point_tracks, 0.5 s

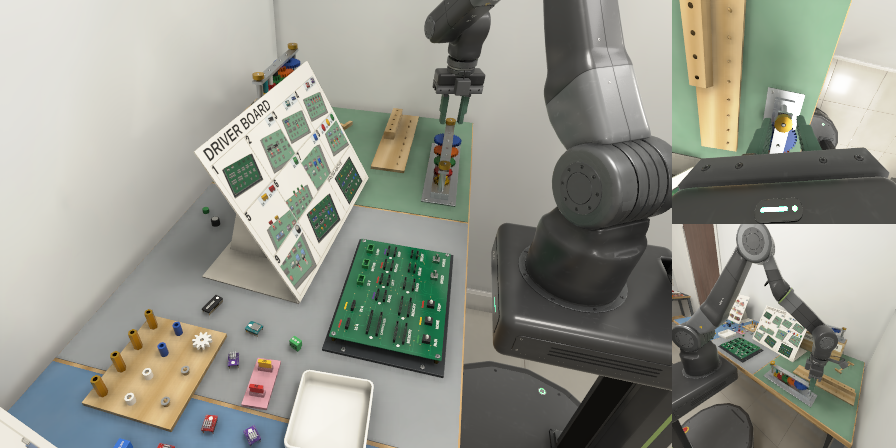R 293 -268 1118, -1 78 62, 100 -1 4, 35. Camera 1372, 1 -79 -62
0: (459.3, 70.2, 1.043)
1: (439.8, 117.5, 1.117)
2: (461.2, 117.4, 1.119)

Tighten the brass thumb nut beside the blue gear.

0: (458.8, 70.2, 1.044)
1: (447.1, 121.7, 1.099)
2: (453.5, 113.6, 1.137)
